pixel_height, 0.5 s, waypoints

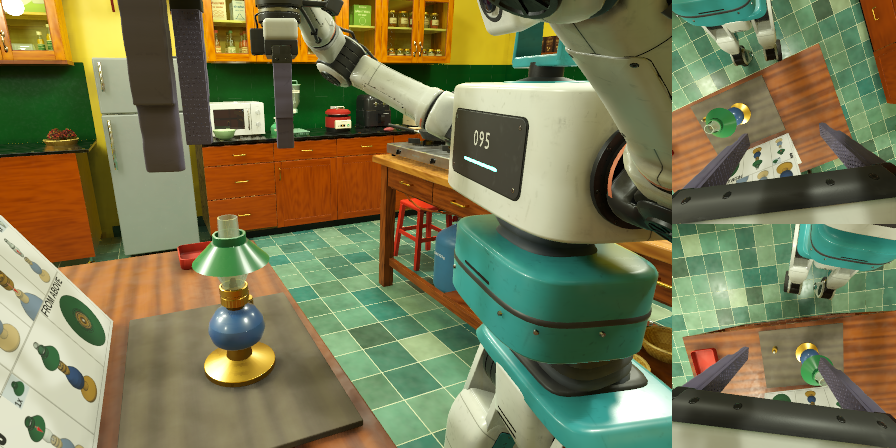R -84 83 724, 0 100 0, 13 0 -99, 128. L -126 46 366, 0 100 0, 13 0 -99, 128. Base. Camera 435, 0 31 95, 100 1 0

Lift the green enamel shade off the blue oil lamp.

R265150333500500500460 L204168363516478494492 B500500500
